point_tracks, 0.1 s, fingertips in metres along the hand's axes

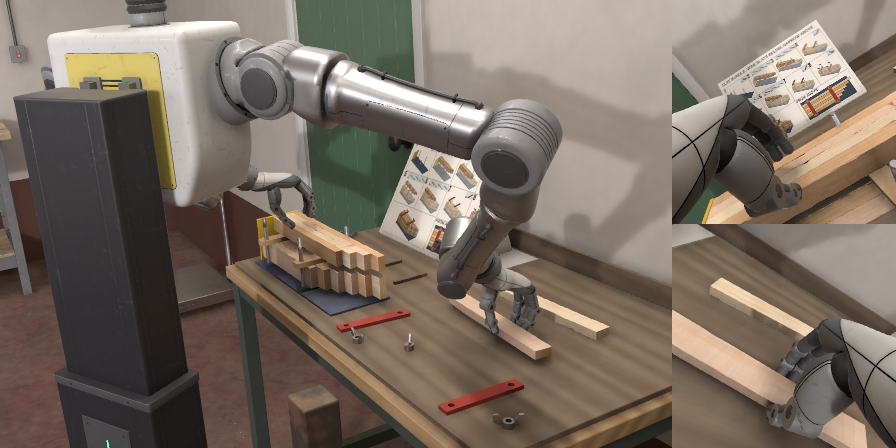R 325 194 1523, 4 92 40, 91 -20 36, 30, tips 15 28 134, 24 74 135, 6 74 135, -11 74 131. L -84 -15 1869, 43 84 34, -81 52 -28, 35, tips 14 -25 134, 24 -76 135, 7 -76 135, -12 -76 131. Base. Camera 716, -8 -95 -31
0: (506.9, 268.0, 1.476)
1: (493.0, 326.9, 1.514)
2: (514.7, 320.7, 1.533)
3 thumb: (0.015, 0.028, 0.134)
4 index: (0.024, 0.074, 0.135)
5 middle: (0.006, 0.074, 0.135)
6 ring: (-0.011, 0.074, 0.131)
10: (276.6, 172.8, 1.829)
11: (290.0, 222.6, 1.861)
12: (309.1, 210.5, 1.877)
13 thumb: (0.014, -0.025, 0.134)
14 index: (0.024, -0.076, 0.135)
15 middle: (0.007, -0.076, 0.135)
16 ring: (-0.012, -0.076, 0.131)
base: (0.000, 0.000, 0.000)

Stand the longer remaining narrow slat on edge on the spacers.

0: (499.7, 250.1, 1.475)
1: (490.9, 308.3, 1.518)
2: (506.0, 303.4, 1.531)
3 thumb: (0.018, 0.061, 0.122)
4 index: (0.023, 0.055, 0.129)
5 middle: (0.006, 0.063, 0.132)
6 ring: (-0.011, 0.068, 0.130)
10: (292.5, 158.5, 1.814)
11: (296.9, 212.4, 1.837)
12: (323.4, 199.3, 1.863)
13 thumb: (0.012, -0.015, 0.134)
14 index: (0.024, -0.087, 0.135)
15 middle: (0.007, -0.087, 0.135)
16 ring: (-0.011, -0.087, 0.131)
